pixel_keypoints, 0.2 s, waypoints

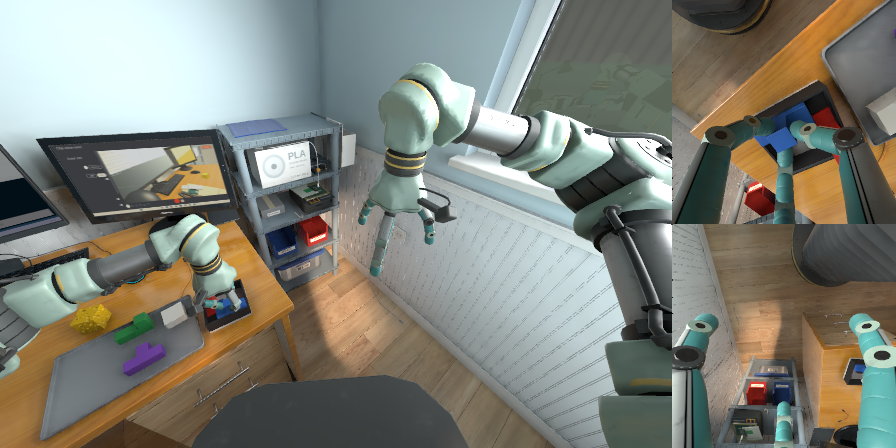R 104 32 442, 0 79 61, -100 4 -5, 142, tips 0 -82 147, 71 41 147, -71 41 147. L -293 212 603, -2 78 63, -87 30 -40, 21, tips 0 16 145, 18 -9 145, -18 -9 145. Base. Camera 612, 0 -79 -62

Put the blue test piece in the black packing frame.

R562442499591520500511525499 L378576508386621512397615502t500497498i488503495m512503495 B500500500
